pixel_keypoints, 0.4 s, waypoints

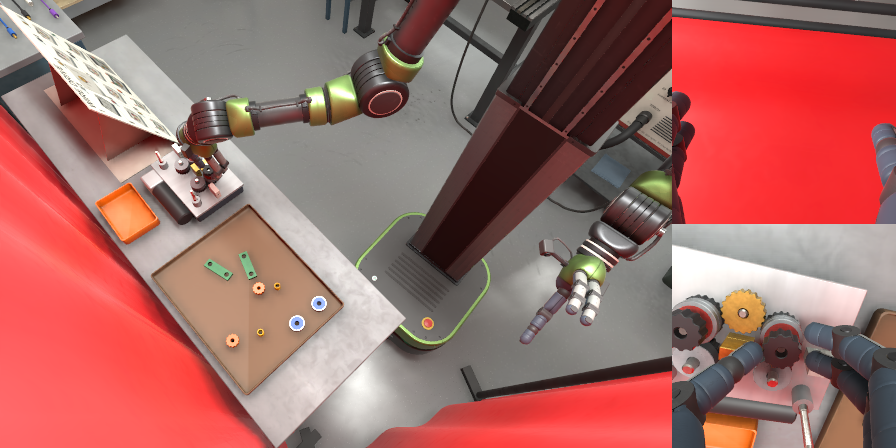R -320 -141 1056, -5 43 90, 87 46 -17, 30, tips 0 -24 145, 12 23 147, -12 23 146. L 340 159 662, -66 62 -43, -12 47 87, 126, tips 0 75 145, 12 -74 147, -12 -74 147. Base. Camera 1857, 7 -43 -90

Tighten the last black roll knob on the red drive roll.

R361372502364415496380416507t500500500i500499500m500500500 L744573500689665500742629500i500500500m500500500 B500500500
